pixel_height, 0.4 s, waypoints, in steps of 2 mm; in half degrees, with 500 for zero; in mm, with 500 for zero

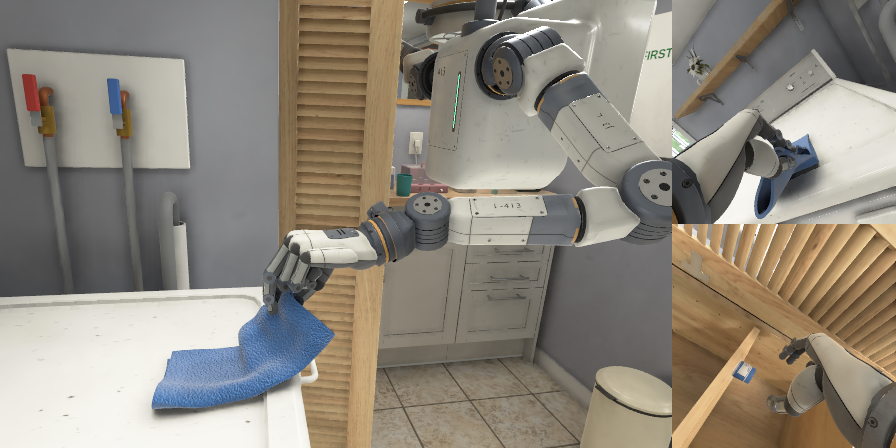R -143 87 1127, -98 12 -16, 16 1 -99, 59, tips 15 10 124, 24 84 126, 6 83 125, -10 40 66, -22 39 59. L -66 240 486, -53 84 -14, 81 55 22, 1, tips 14 -32 126, 24 -47 125, 7 -49 126, -10 -43 56, -22 -42 51. Camera 1256, 1 26 96, 100 -4 0

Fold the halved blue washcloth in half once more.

R280141585500500500501t500499500i500500500m500500500r500500500l500500500 L250297513509497467499t502482495i498504499m498508496r500500500l501501500
